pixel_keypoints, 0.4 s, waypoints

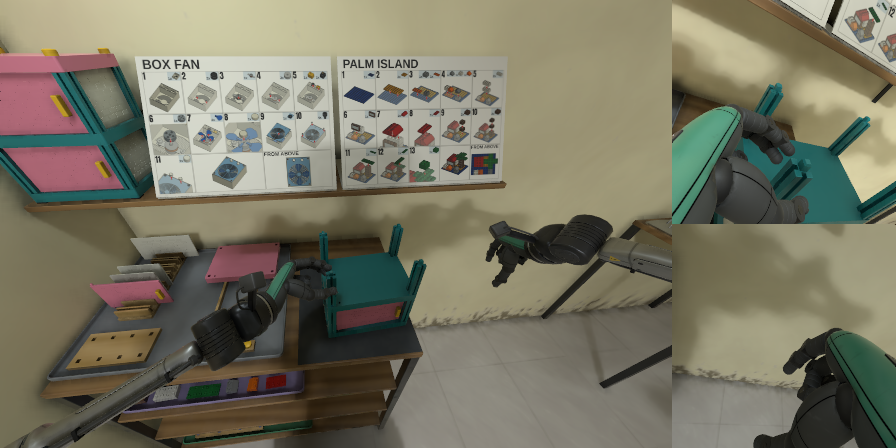R 387 111 569, -7 77 63, 29 -59 76, 44, tips 15 6 125, 15 87 125, 6 43 75, -10 40 66, -21 39 60. L -18 118 488, 88 15 44, 27 60 -75, 40, tips 15 -19 125, 24 -74 126, 7 -74 125, -10 -40 66, -21 -39 59. Base. Head -6 36. Camera 1426, 0 -79 -61

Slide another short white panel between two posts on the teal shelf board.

R683511500658582495652550505t500500500i500501500m500500500r500500500l500500500 L408572454471594465467564458t500501500i500500500m500500500r500500500l501500500 B500500500
